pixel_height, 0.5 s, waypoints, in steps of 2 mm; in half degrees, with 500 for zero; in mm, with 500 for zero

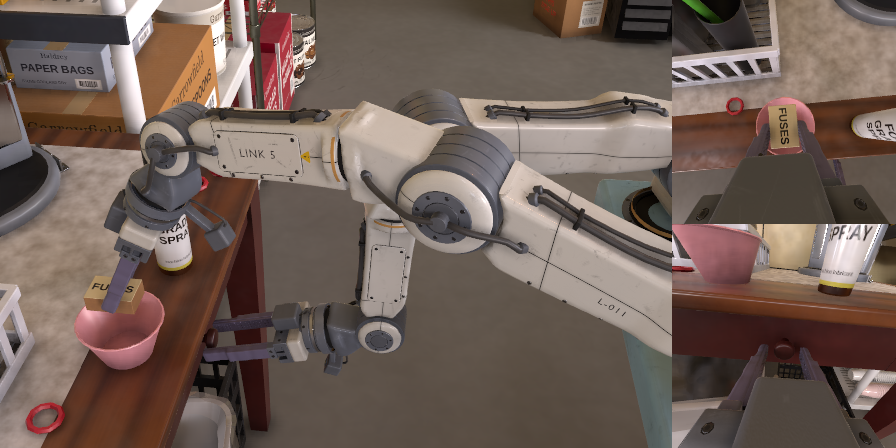R -178 831 799, -96 26 12, 13 0 99, 46. L -269 647 708, -44 90 6, 13 0 99, 39. Camera 1502, -1 61 79, 100 1 0

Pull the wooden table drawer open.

R213339335500500500454 L117288428500499500490
